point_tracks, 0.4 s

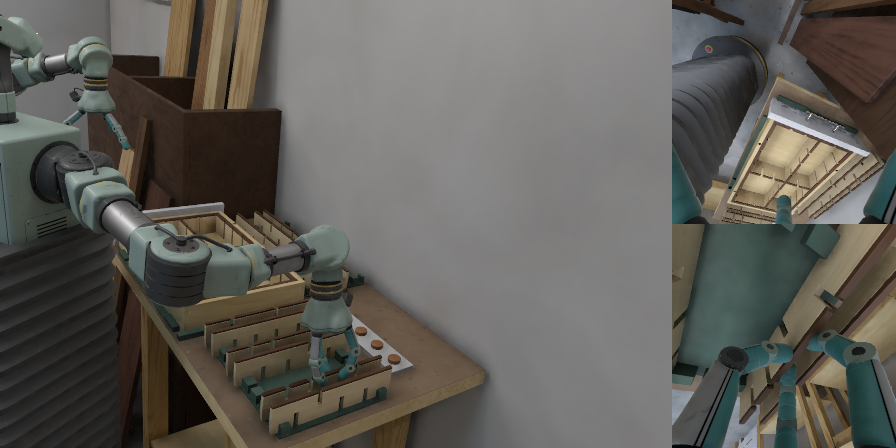R -16 279 1092, 1 98 19, 56 16 -81, 21, tips 0 1 140, 21 18 147, -21 18 148. L -660 -225 1607, -10 93 36, 0 -37 93, 142, tips 0 109 127, 95 -55 129, -95 -55 129. Base. Camera 715, 11 -92 -37
0: (325.7, 310.0, 1.069)
1: (320.5, 366.5, 1.109)
2: (332.6, 374.4, 1.075)
3: (0.000, 0.001, 0.140)
4: (0.021, 0.018, 0.147)
5: (-0.021, 0.018, 0.148)
10: (95.6, 98.9, 1.563)
11: (108.2, 135.7, 1.682)
12: (86.0, 149.4, 1.531)
13: (0.000, 0.109, 0.127)
14: (0.095, -0.055, 0.129)
15: (-0.095, -0.055, 0.129)
base: (0.000, 0.000, 0.000)

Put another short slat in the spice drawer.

0: (325.9, 304.3, 1.066)
1: (321.4, 361.7, 1.104)
2: (332.7, 368.7, 1.073)
3: (0.000, 0.023, 0.119)
4: (0.016, 0.000, 0.142)
5: (-0.013, -0.002, 0.141)
10: (95.4, 98.9, 1.563)
11: (108.1, 135.6, 1.682)
12: (85.9, 149.4, 1.531)
14: (0.096, -0.055, 0.128)
15: (-0.096, -0.055, 0.128)
base: (0.000, 0.000, -0.001)
